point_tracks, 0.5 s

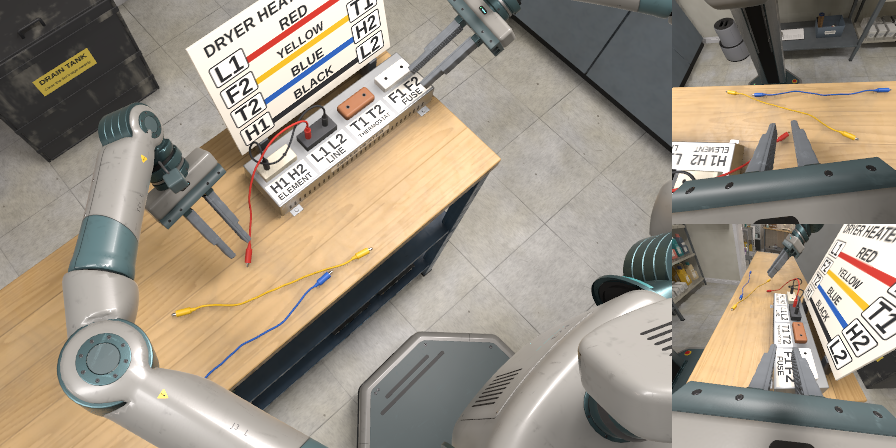R 162 -284 1053, -71 61 34, -54 -79 29, 28. L -174 33 960, 47 64 61, -65 71 -25, 27. Base. Camera 1008, 0 -34 -94
0: (471.1, 26.8, 1.012)
1: (428.0, 82.2, 1.047)
2: (413.3, 64.2, 1.060)
10: (190.6, 195.3, 0.888)
11: (224.6, 251.8, 0.954)
12: (243.5, 232.3, 0.966)
base: (0.000, 0.000, 0.000)

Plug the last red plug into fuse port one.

0: (471.0, 26.8, 1.012)
1: (427.9, 82.2, 1.047)
2: (413.3, 64.2, 1.060)
10: (206.7, 194.0, 0.897)
11: (226.0, 251.1, 0.971)
12: (249.6, 237.3, 0.978)
